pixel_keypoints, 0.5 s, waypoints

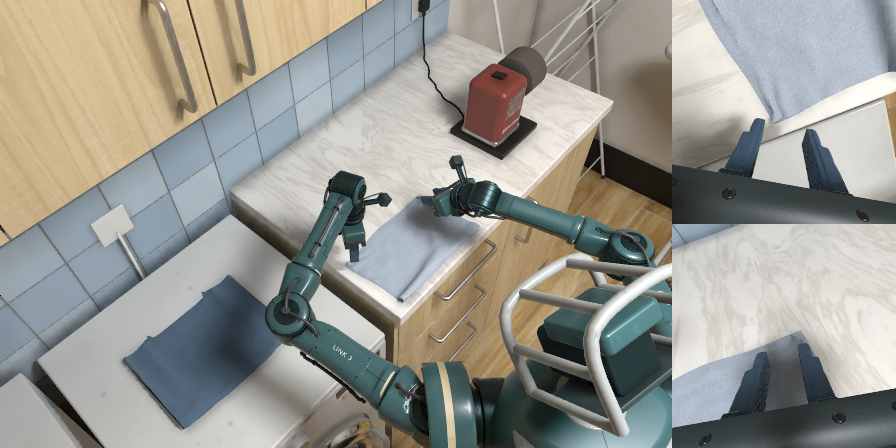R 239 -69 1463, -41 -6 91, 81 -49 33, 30. L 38 59 1376, 6 65 76, 17 74 -65, 40. Camera 2069, -7 -64 -77

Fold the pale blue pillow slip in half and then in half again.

R616538419580558422594538426 L516492500512557502523525501
